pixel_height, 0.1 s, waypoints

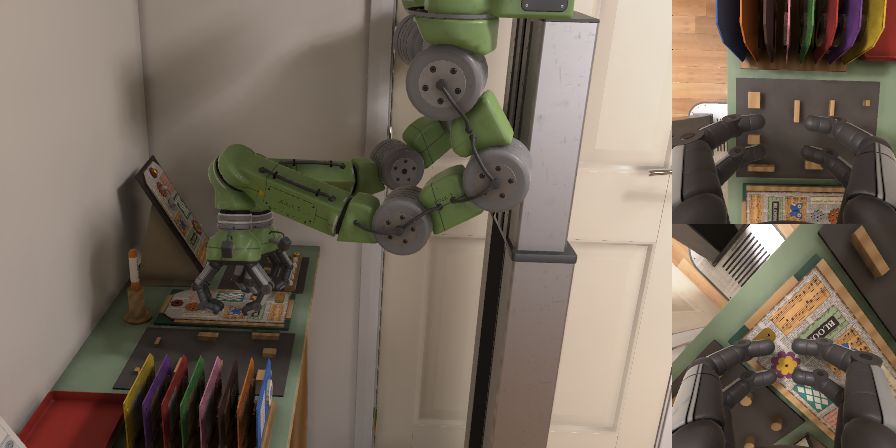R -132 702 1381, 9 99 -10, -69 0 -72, 16, tips 18 -16 130, 18 16 130, -18 16 130, -18 -16 130. L -168 623 1139, -1 95 -31, -100 0 4, 37, tips 18 27 130, 18 -26 131, -18 -26 131, -18 26 131. Base. Camera 727, 1 37 93, 100 -2 0

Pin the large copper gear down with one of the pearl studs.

R268290024503463505499t500500500i500498499m500499499r500502499 L232313104500500500499t500499500i500500500m500499500r500501500 B500500500
